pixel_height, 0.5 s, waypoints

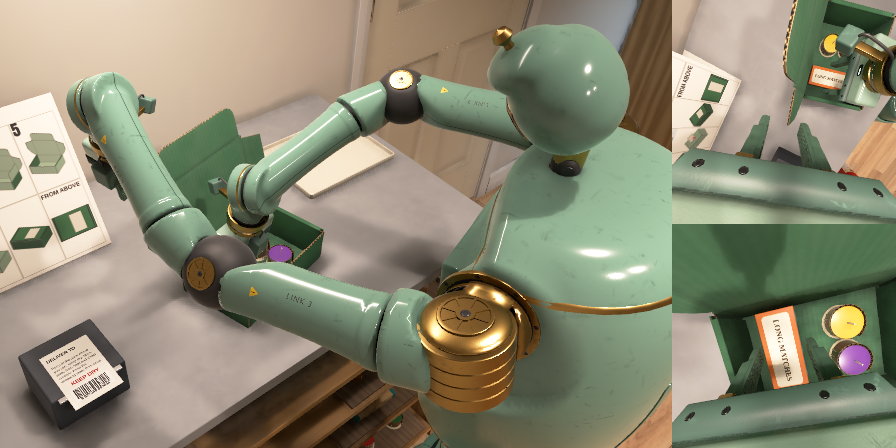R -113 900 870, -20 97 13, 54 0 84, 60. L -259 725 833, 6 98 21, 84 7 -54, 40. Base. Camera 954, 6 67 74, 100 -8 0

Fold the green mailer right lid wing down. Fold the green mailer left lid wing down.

R233244098500501500500 L135198230 B500500501
